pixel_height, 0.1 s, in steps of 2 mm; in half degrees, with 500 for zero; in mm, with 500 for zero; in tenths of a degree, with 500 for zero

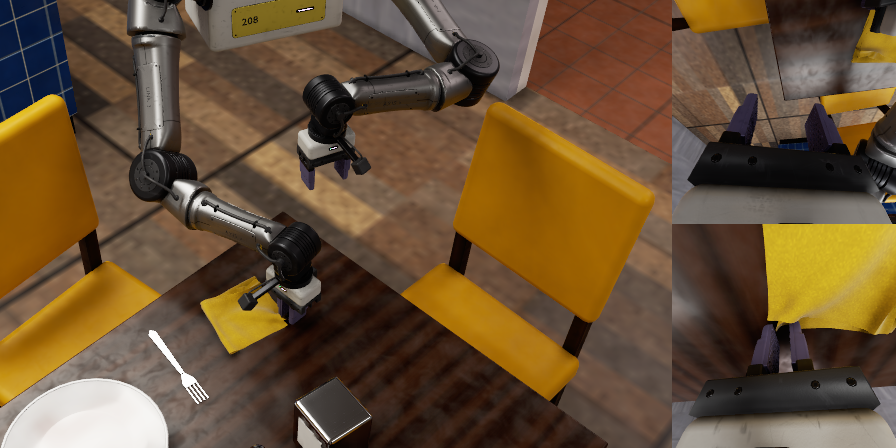R -6 1336 1078, 0 100 0, -74 0 68, 17. L 45 1151 1262, 1 100 1, -89 1 -47, 60. Base. Camera 2103, 4 71 70, 100 -6 0

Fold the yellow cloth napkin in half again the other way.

R291309383500500500496 L324173476
